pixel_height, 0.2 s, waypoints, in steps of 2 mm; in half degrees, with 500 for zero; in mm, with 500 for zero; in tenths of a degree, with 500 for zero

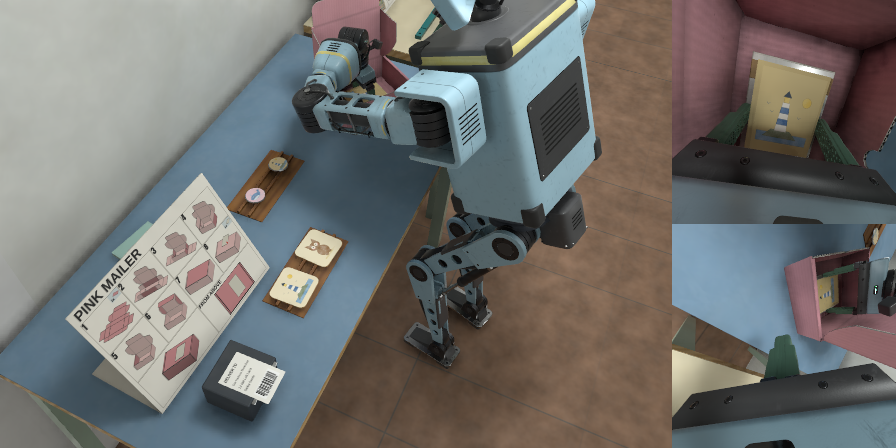R 295 1117 1656, -54 79 -30, -69 -62 -38, 0. L 83 1208 1527, 18 98 11, 50 0 -87, 90. Base. Camera 2041, 0 77 64, 100 0 0

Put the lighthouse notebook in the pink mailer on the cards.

R431042462500500500501 L363092416500499500514 B500500500
